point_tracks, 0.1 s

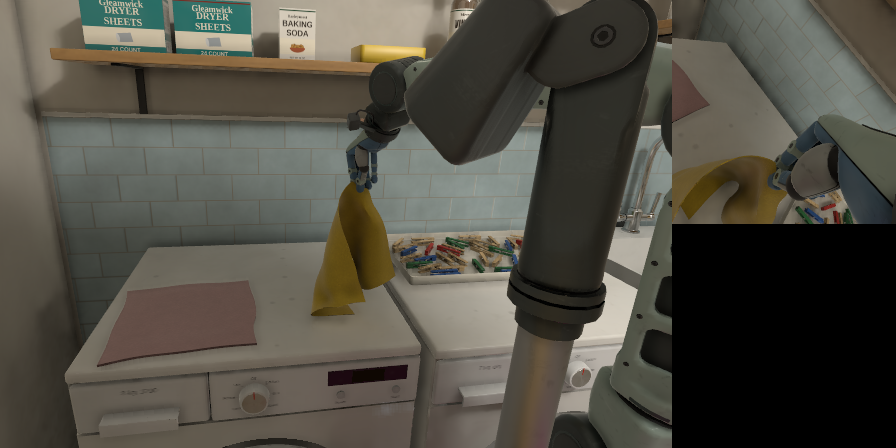R 43 -74 809, -2 95 31, -44 -29 85, 0, tips 13 34 104, 18 40 105, 3 41 106, -10 38 102, -23 40 92. Camera 1294, 3 -95 -31
0: (359.8, 121.7, 0.772)
1: (359.8, 186.1, 0.800)
2: (354.8, 183.9, 0.817)
3: (0.013, 0.034, 0.104)
4: (0.018, 0.040, 0.105)
5: (0.003, 0.041, 0.106)
6: (-0.010, 0.038, 0.102)
7: (-0.023, 0.040, 0.092)

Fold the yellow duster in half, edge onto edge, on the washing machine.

0: (355.0, 126.8, 0.780)
1: (354.9, 190.3, 0.809)
2: (350.1, 188.0, 0.826)
3: (0.020, 0.076, 0.073)
4: (0.013, 0.015, 0.088)
5: (0.005, 0.026, 0.097)
